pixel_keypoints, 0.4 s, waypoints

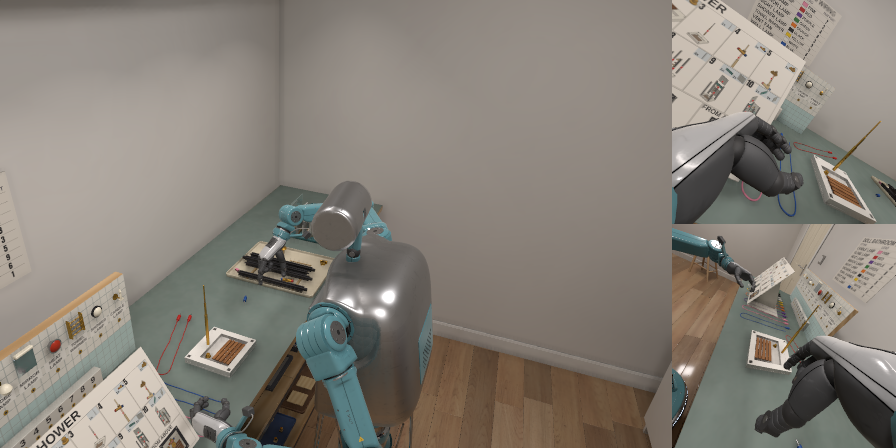R -218 182 1676, 3 95 31, -76 23 -61, 53, tips 15 1 124, 15 93 126, 6 44 75. L -317 465 1279, -5 -21 98, 100 3 6, 31, tips 15 -23 125, 21 -70 125, 4 -70 125. Base. Camera 1125, 6 -89 -46

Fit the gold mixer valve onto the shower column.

R437531503443573509432583506t500505500i500495500m500500498 L369807500387764500370764500t500500500i500500500m500500500 B500500500
